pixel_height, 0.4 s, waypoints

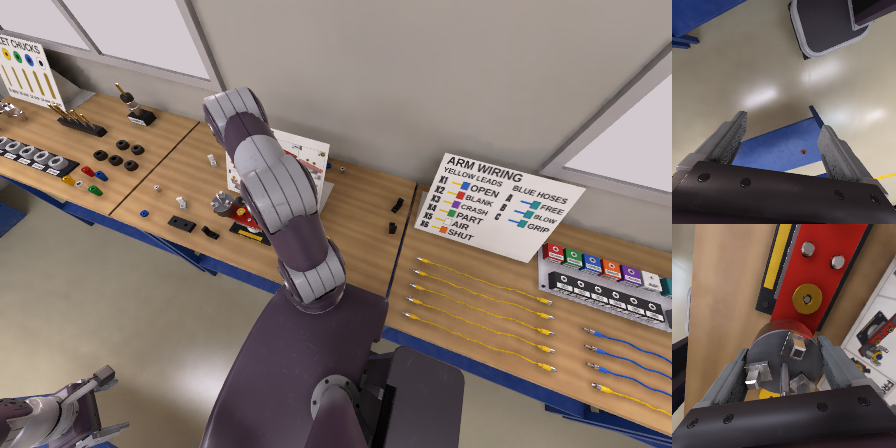R -211 758 429, 0 100 0, -17 0 99, 81. L -495 674 -88, 0 100 0, 60 0 -80, 89. Base. Head -69 61. Camera 856, 0 87 49, 100 0 0

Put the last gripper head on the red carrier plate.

R276223095500500500490 L112406182500500500500
